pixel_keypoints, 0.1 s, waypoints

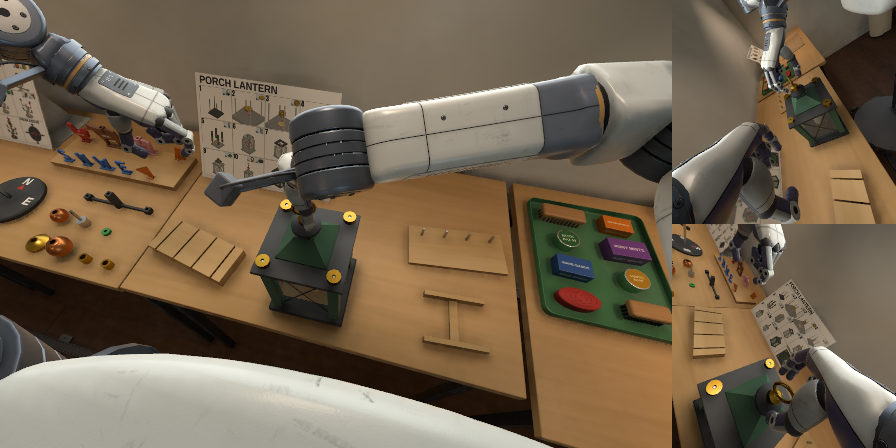R -56 -26 476, -1 57 82, -35 -77 53, 54, tips 15 12 125, 24 81 125, 6 82 126, -10 41 65, -21 39 59. L -293 -118 506, 0 57 82, -100 1 -1, 37, tips 15 -11 113, 15 -82 113, 6 -43 74, -10 -40 66, -22 -39 60. Base. Head 14 55. Camera 1451, 0 -57 -82

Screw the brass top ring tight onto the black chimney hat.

R458390498483493512449460484t500500500i500500500m500500500r500500500l500500500 L290299500313397501348397500t501500500i500500500m500500499r500500500l500500500 B500500501 E503499
